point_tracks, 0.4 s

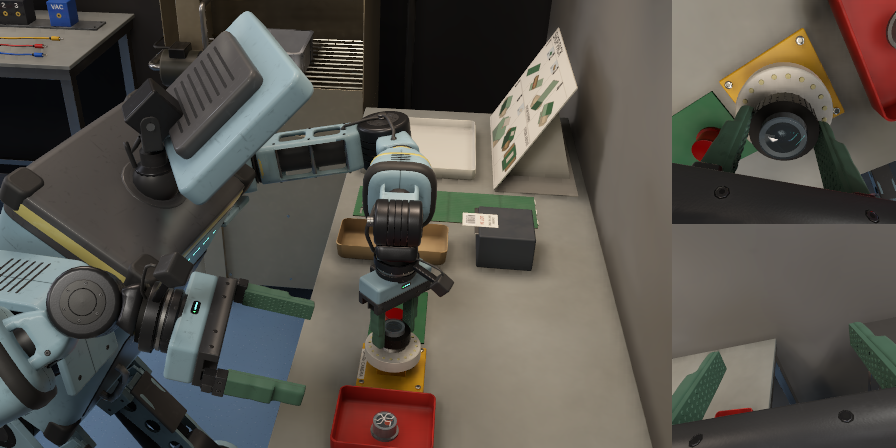R -39 125 787, 97 23 10, -5 57 -82, 110. L 93 175 1275, 1 85 53, -79 33 -52, 54. Camera 896, -1 -85 -52
0: (177.7, 321.3, 0.775)
1: (301.4, 304.5, 0.840)
2: (289.7, 396.1, 0.734)
10: (395.1, 270.2, 1.212)
11: (375.2, 339.9, 1.256)
12: (409.4, 321.8, 1.294)

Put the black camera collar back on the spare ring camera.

0: (177.9, 321.3, 0.775)
1: (301.6, 304.5, 0.840)
2: (289.9, 396.1, 0.734)
10: (395.5, 270.2, 1.213)
11: (373.5, 327.0, 1.284)
12: (411.8, 334.6, 1.268)
